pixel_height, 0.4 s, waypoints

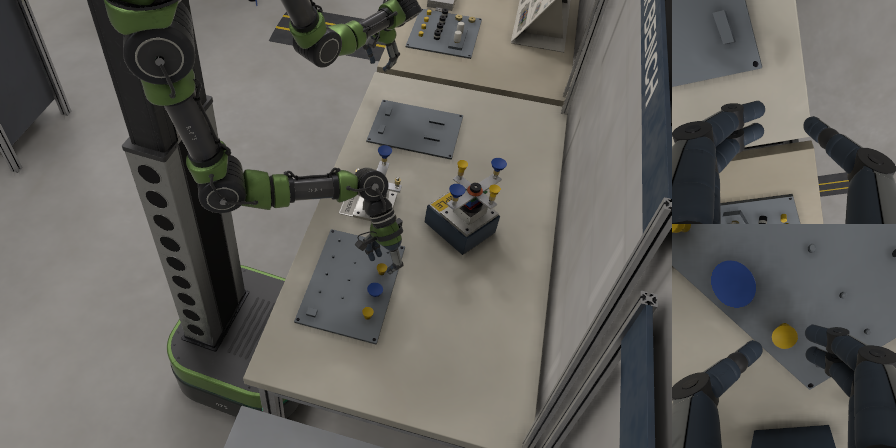R 128 1314 991, -1 100 0, -60 0 80, 40, tips 0 -29 145, 12 28 147, -12 28 147. L 151 1253 1748, -1 100 0, -84 -1 55, 36, tips 0 27 145, 12 -26 147, -12 -26 146. Base. Camera 1374, 1 76 65, 100 -1 0

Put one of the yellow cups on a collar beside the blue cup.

R381266034500498500501t500500500i500500500m500500500 L379061121500500500499t500500500i500500500m500500500 B500500500
